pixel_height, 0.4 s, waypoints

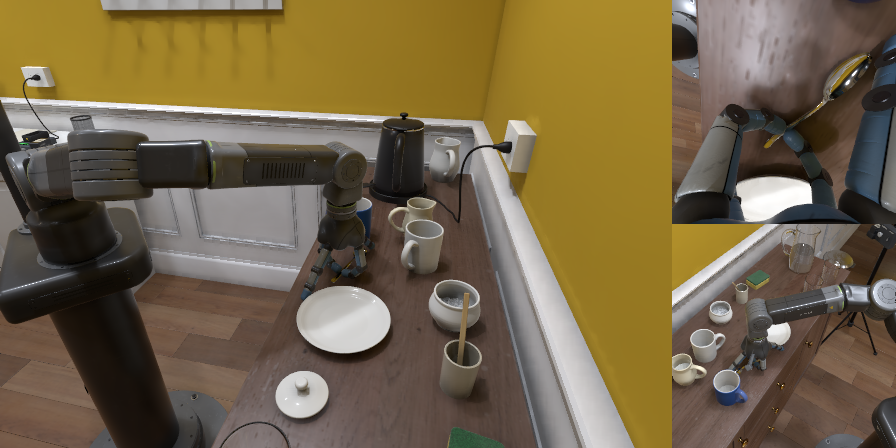R 10 501 659, 0 100 0, 78 0 -62, 3, tips 0 -8 133, 115 0 129, 0 11 133, -114 0 129. Camera 500, 0 50 87, 100 0 0

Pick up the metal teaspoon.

R341268011500500500497t500504497i491500507m500495496r509500508
